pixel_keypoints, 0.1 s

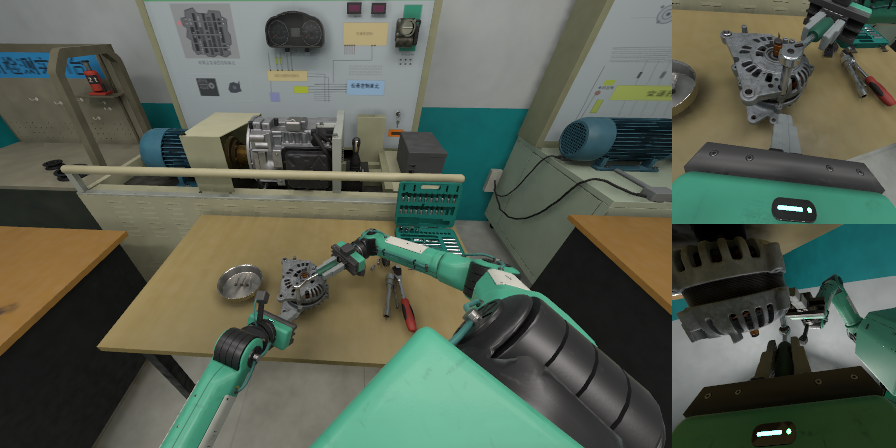R -39 143 764, -78 39 -49, 63 47 -62, 21. L -123 252 712, 35 0 94, 90 26 -34, 0. Camera 735, 0 -79 -62

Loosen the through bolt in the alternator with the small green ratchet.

R516544502484567493488573510 L429660500
